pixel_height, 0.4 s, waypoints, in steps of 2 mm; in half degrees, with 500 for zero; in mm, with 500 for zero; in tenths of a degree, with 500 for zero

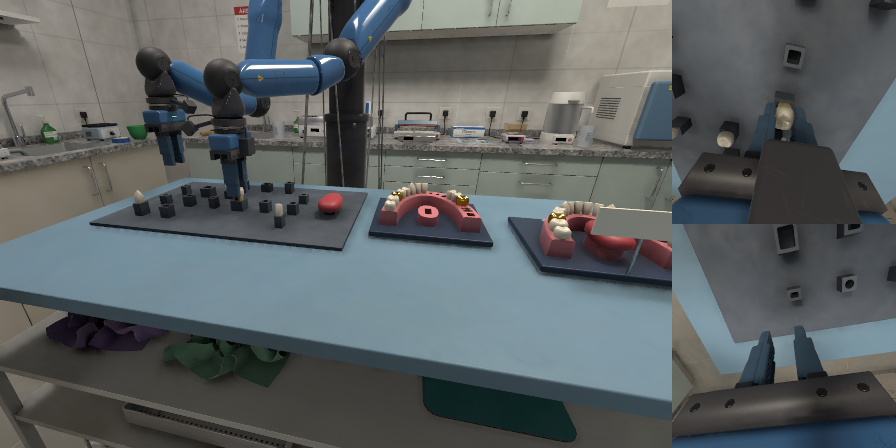R -427 155 821, 0 100 0, -22 1 -98, 27. L -222 195 674, 0 100 0, -23 0 -97, 23. Base. Camera 1151, 0 38 92, 100 0 0

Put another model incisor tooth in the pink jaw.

R173158498 L244169501500513500478 B500500500
